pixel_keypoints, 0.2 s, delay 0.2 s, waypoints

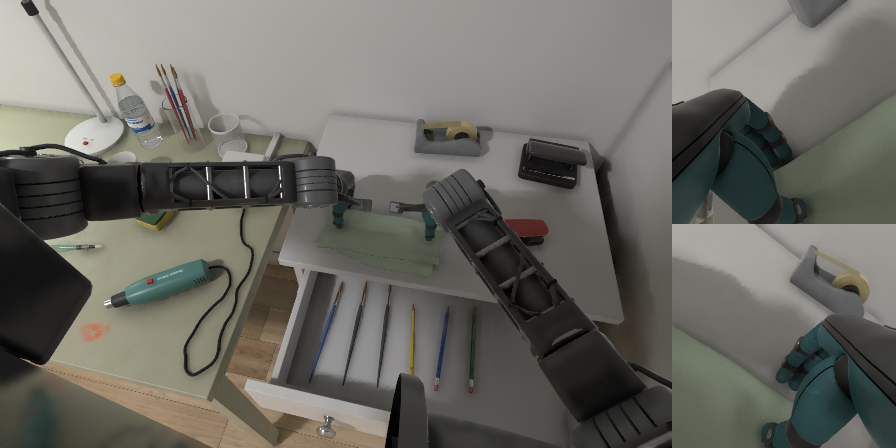R 187 -1 794, 4 60 80, 22 -79 58, 41, tips 14 18 124, 21 74 125, 4 75 125, -12 75 122. L 14 -24 823, 5 60 79, -23 78 -58, 40, tips 14 -18 124, 21 -74 125, 4 -74 125, -12 -75 122. Base. Camera 1523, -5 -59 -80

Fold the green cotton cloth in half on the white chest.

R602440503591517505593486499t501505500i500495500m500496500r500495500 L504423503503498506508470499t501494500i500504500m500504500r500505500 B499500500
